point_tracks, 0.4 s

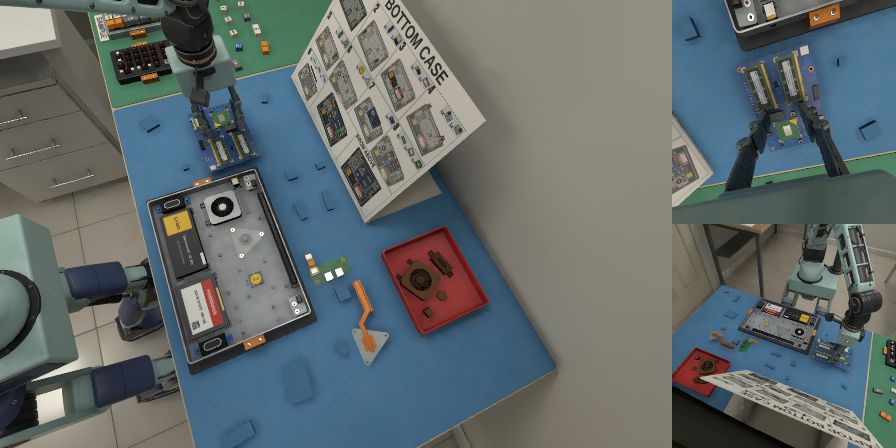R -243 -216 717, -8 37 93, -91 35 -22, 51. Camera 632, 8 -37 -92
0: (206.6, 80.2, 0.606)
1: (238.2, 118.2, 0.725)
2: (205.7, 127.6, 0.710)

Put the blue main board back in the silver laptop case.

0: (206.8, 80.8, 0.608)
1: (234.8, 119.7, 0.725)
2: (209.5, 126.9, 0.713)
